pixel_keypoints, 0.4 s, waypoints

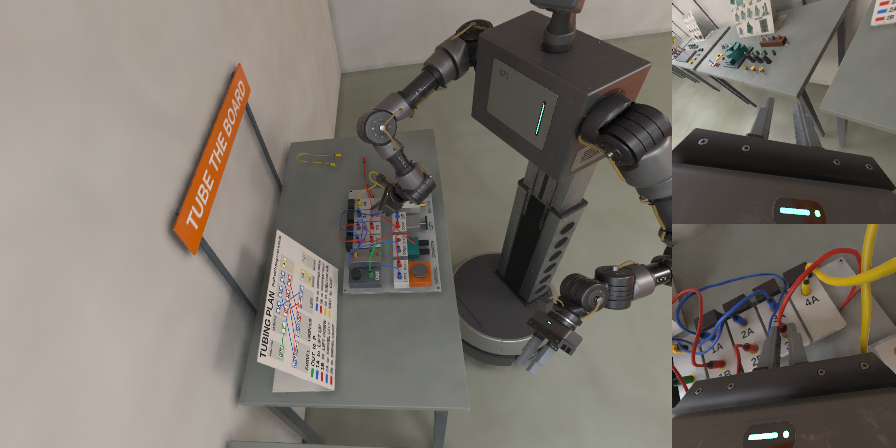R 143 -54 1494, -52 34 79, 32 -78 54, 11. L 445 325 934, -58 81 7, -17 -20 96, 28. Base. Camera 2083, -18 -61 -77

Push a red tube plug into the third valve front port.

R557460506536482508538476504 L721646500
